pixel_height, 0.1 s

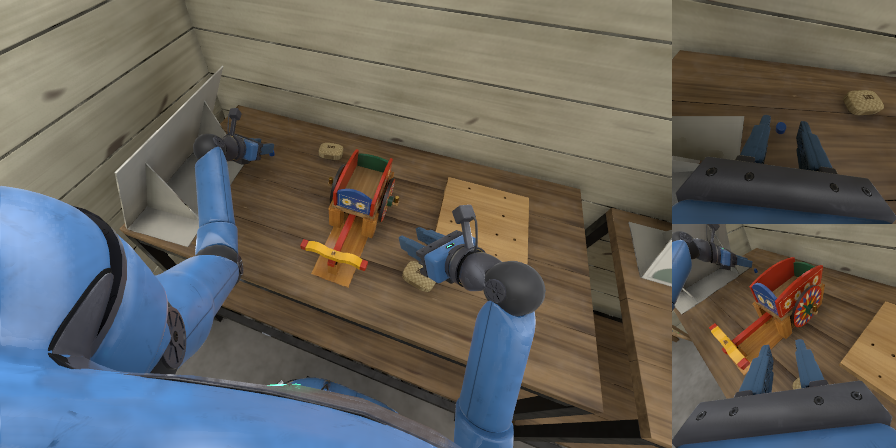R 159 526 329, -40 57 72, 87 0 49, 33. L -225 632 739, 38 57 73, 88 0 -47, 38. Base. Head 21 55. Camera 691, 0 82 57, 100 0 0

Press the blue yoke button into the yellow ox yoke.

R413238164 L265146045 B500500500
